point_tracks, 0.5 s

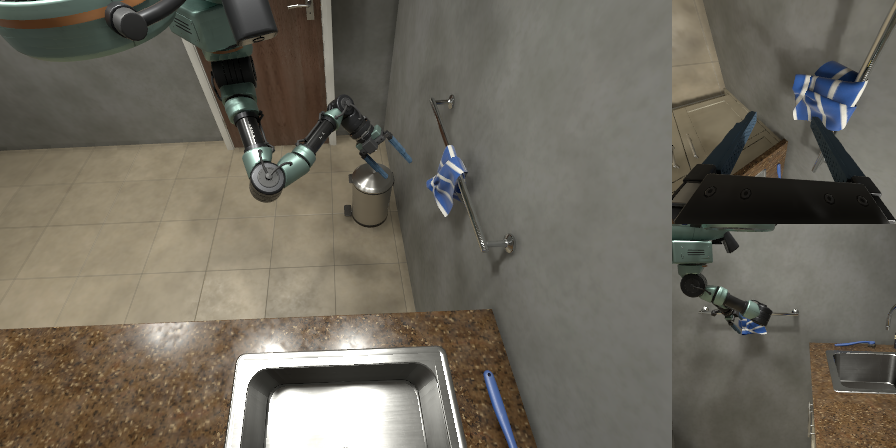R 184 -174 947, 70 59 40, 69 -43 -59, 80. Camera 1726, -3 -57 -82
0: (369.2, 138.7, 0.899)
1: (382.4, 174.5, 0.976)
2: (408.6, 157.0, 0.918)

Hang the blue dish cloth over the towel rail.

done
